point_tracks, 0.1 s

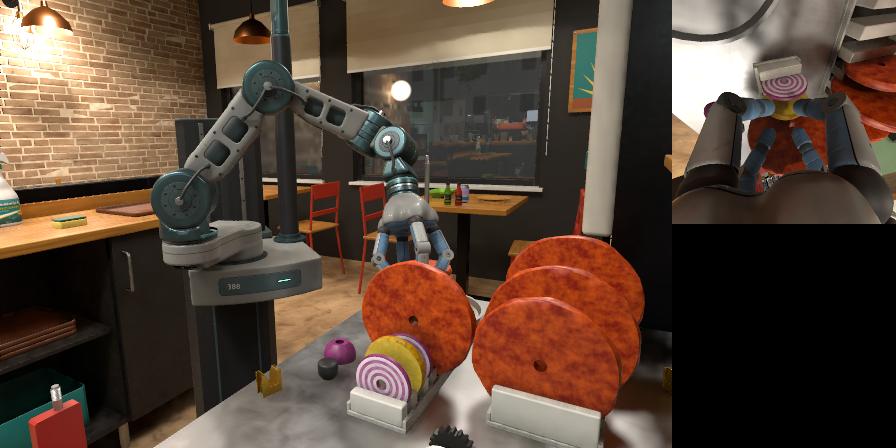R 139 101 775, 8 94 -32, 11 -33 -94, 40, tips 0 -30 157, 30 0 157, 0 29 157, -30 0 157. Base. Camera 382, -3 -98 -19
0: (405.6, 216.4, 0.814)
1: (410.4, 284.8, 0.803)
2: (419.9, 277.6, 0.747)
3: (0.000, -0.030, 0.157)
4: (0.030, 0.000, 0.157)
5: (0.000, 0.029, 0.157)
6: (-0.030, 0.000, 0.157)
base: (0.000, 0.000, 0.000)

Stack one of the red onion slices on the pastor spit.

0: (406.1, 217.2, 0.815)
1: (410.3, 285.6, 0.804)
2: (420.2, 278.2, 0.747)
3: (0.000, -0.029, 0.157)
